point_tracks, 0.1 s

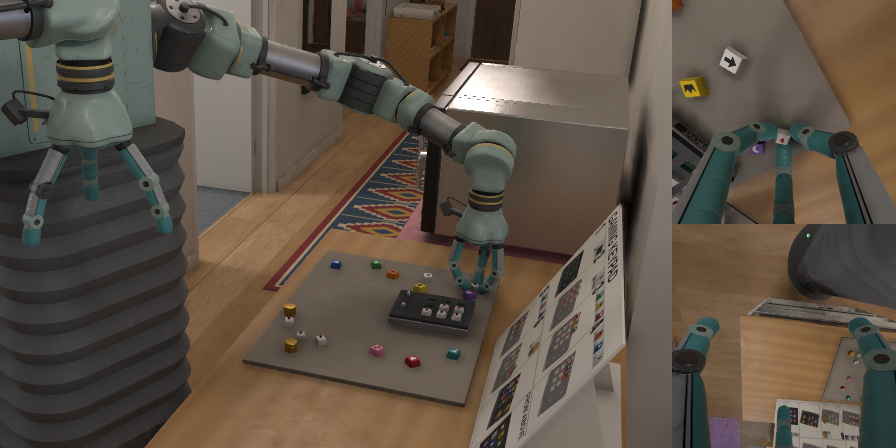R -276 -10 963, -4 92 38, 65 -27 71, 142, tips 0 -82 147, 71 41 147, -71 41 147. L 252 106 1505, -4 92 39, 38 -34 86, 17, tips 0 16 147, 14 -8 147, -14 -8 147. Base. Camera 690, 4 -92 -38
0: (87.8, 112.7, 0.917)
1: (31.5, 233.4, 0.906)
2: (152.4, 196.8, 1.021)
3: (0.000, -0.082, 0.147)
4: (0.071, 0.041, 0.147)
5: (-0.071, 0.041, 0.147)
10: (482.0, 220.2, 1.459)
11: (477.4, 277.7, 1.521)
12: (472.6, 285.9, 1.490)
13: (0.000, 0.016, 0.147)
14: (0.014, -0.008, 0.147)
15: (-0.014, -0.008, 0.147)
base: (0.000, 0.000, 0.000)

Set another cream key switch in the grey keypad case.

0: (87.8, 112.8, 0.917)
1: (31.6, 233.6, 0.906)
2: (152.4, 196.9, 1.021)
10: (481.7, 220.7, 1.460)
11: (476.0, 279.8, 1.515)
12: (473.3, 284.5, 1.497)
13: (0.000, 0.014, 0.145)
14: (0.012, -0.007, 0.145)
15: (-0.010, -0.006, 0.145)
